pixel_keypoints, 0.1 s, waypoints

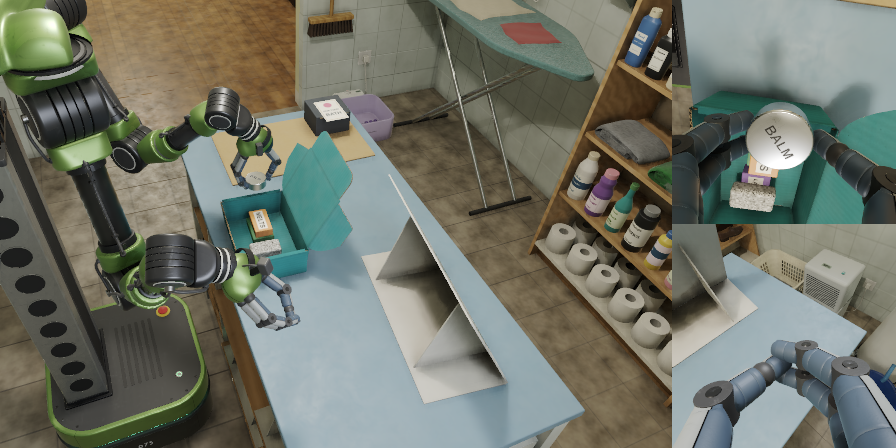R -80 167 952, 67 69 27, -37 63 -69, 0, tips 0 -2 144, 12 -2 143, -12 -2 143. L -205 -118 1414, -5 72 70, 91 -25 33, 45, tips 0 29 144, 12 -32 146, -12 -33 146. Base. Camera 1025, 6 -72 -69

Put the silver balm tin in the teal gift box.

R404573500456635500451648501t500521486i500489494m500487493 L421401464433455464414461468t500471488i500528492m500528492 B500501500
